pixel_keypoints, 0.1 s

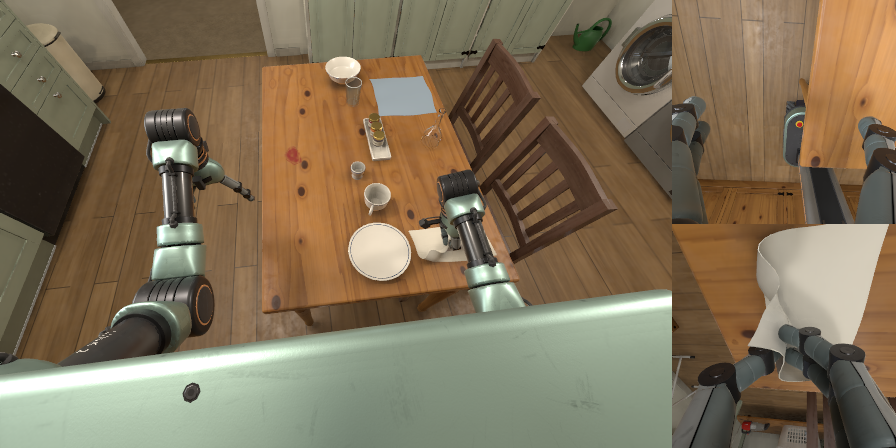R 326 50 798, 27 55 79, -8 -81 59, 0, tips 0 -6 147, 12 4 147, -12 7 148. L -296 -62 719, 0 47 88, 99 -11 6, 126, tips 0 75 145, 12 -74 147, -12 -74 147. Camera 1555, 0 -47 -88

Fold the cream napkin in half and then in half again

R617490502616529503614521503t500512494i500491496m500491496 L365417500413458500355467500
